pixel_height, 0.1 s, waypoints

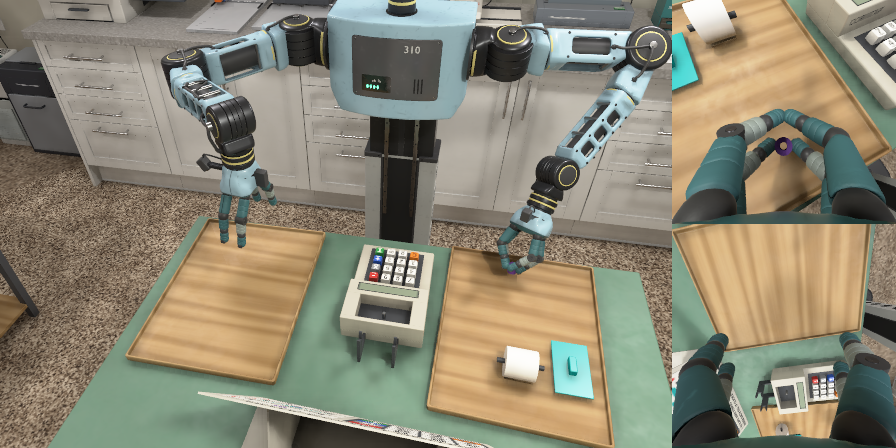R -197 673 799, 0 100 0, 37 0 93, 112, tips 19 -66 131, 19 66 131, -19 66 131, -19 -66 131. L 354 848 818, -42 77 -48, -75 0 66, 0, tips 19 6 130, 19 -6 130, -19 -16 131, -19 15 131. Base. Camera 909, -2 66 75, 100 4 0

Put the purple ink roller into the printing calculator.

R248217236500501500500t500500500i500500500m500500500r500500500 L500258091500500500500t500497499i500505498m500507498r500493498 B500500500
